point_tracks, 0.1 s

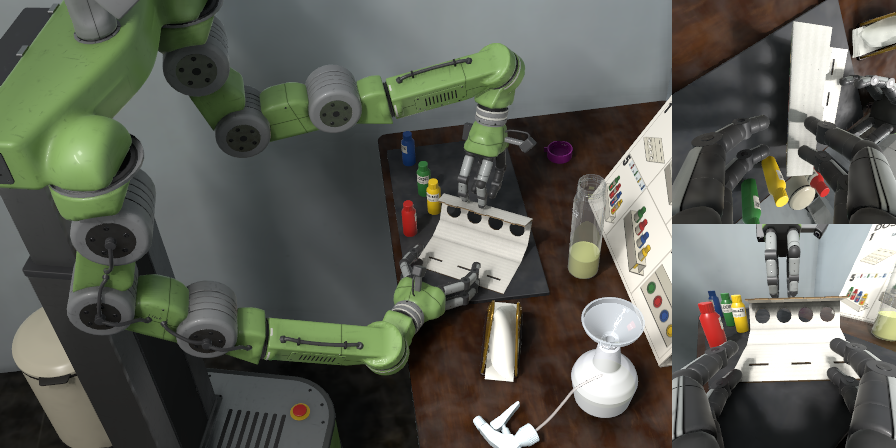R 208 79 1780, 51 -53 68, 86 28 -42, 100, tips 18 -58 146, 18 58 146, -18 58 147, -18 -58 147. L 278 -58 1832, -7 89 44, -49 35 -80, 37, tips 18 29 146, 18 -24 145, -18 -24 145, -18 25 145. Base. Camera 1358, -11 -71 -70
0: (416.5, 302.3, 1.699)
1: (416.5, 255.6, 1.806)
2: (474.2, 274.6, 1.755)
3: (0.018, -0.058, 0.146)
4: (0.018, 0.058, 0.146)
5: (-0.018, 0.058, 0.147)
6: (-0.018, -0.058, 0.147)
10: (487.2, 135.1, 1.778)
11: (472.7, 197.7, 1.809)
12: (483.6, 188.2, 1.854)
13: (0.018, 0.029, 0.146)
14: (0.018, -0.024, 0.145)
15: (-0.018, -0.024, 0.145)
16: (-0.018, 0.025, 0.145)
base: (0.000, 0.000, 0.000)

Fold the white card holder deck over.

0: (415.5, 306.3, 1.707)
1: (415.7, 260.6, 1.816)
2: (473.2, 279.7, 1.765)
5: (-0.018, 0.063, 0.146)
6: (-0.018, -0.049, 0.148)
10: (492.2, 126.9, 1.785)
11: (474.6, 191.4, 1.804)
12: (489.6, 179.2, 1.868)
13: (0.018, 0.038, 0.147)
14: (0.018, -0.038, 0.147)
15: (-0.018, -0.038, 0.147)
16: (-0.018, 0.039, 0.147)
